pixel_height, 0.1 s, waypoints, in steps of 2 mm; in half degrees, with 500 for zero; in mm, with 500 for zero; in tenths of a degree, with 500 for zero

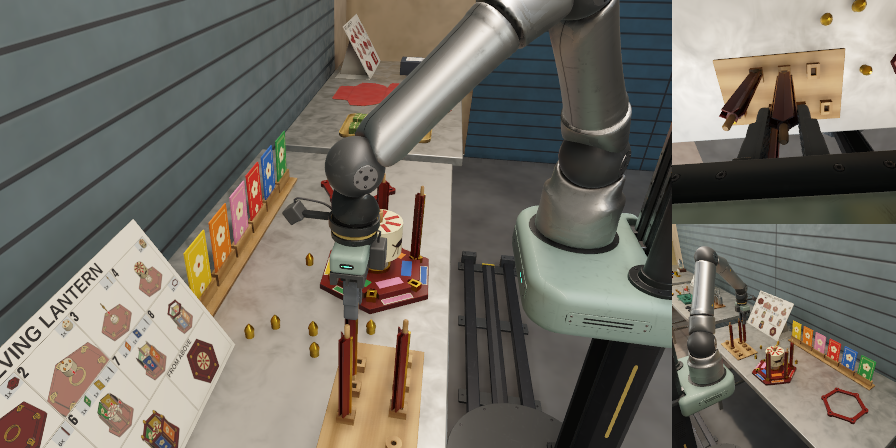R 24 492 589, 0 100 -1, 20 1 98, 26. Base. Camera 1514, 0 52 86, 100 0 0

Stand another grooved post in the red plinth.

R354299511500500500474
